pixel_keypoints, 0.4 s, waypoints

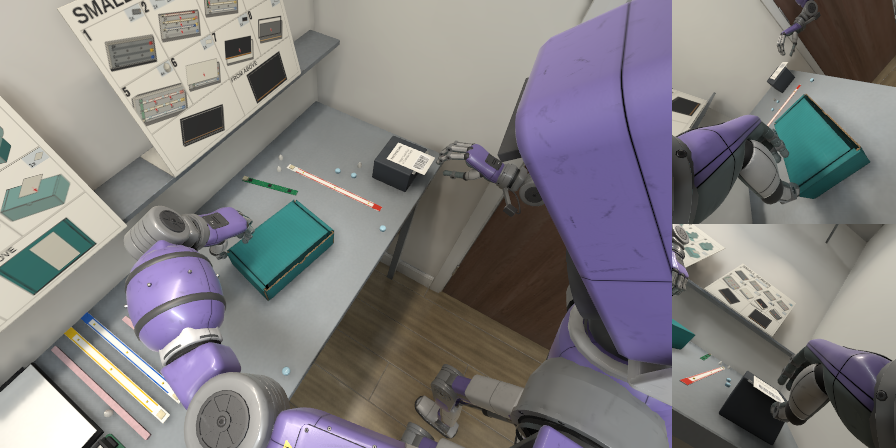R 289 -152 916, -67 -1 75, -52 -72 -47, 26, tips 15 27 124, 21 67 125, 4 67 125, -13 68 122. L -218 46 734, -15 43 89, -67 62 -41, 39, tips 15 -20 125, 21 -74 125, 4 -74 126, -12 -75 121. Base. Camera 1620, 0 -56 -83

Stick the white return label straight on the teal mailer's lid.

R647419534603425519601409519t500500500i500499500m500500500 L390494500387542502407519498t500500500i500500500m500500500r500500500 B500500500
